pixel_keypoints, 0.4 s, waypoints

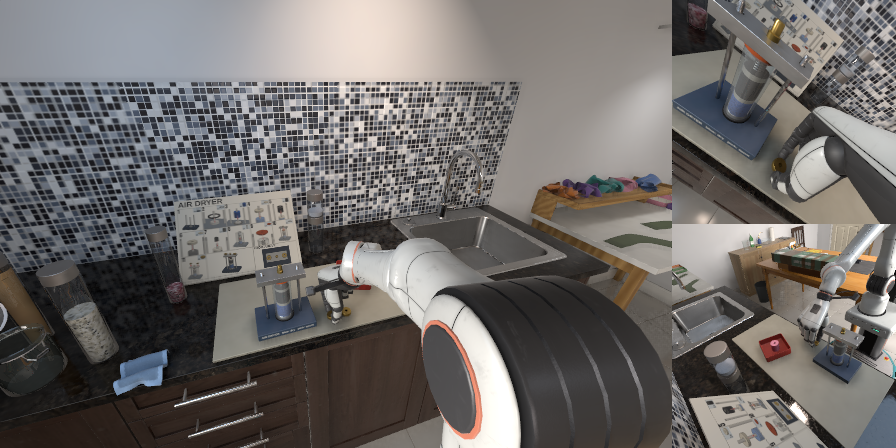R -12 255 805, 0 89 46, -36 -43 83, 11, tips 21 42 176, 23 86 178, 9 62 99, -14 57 88, -30 57 79. Camera 618, 0 -89 -46

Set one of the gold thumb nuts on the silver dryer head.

R495579498496632504494625493t502518495i502484494m500500494r500501494l500501496
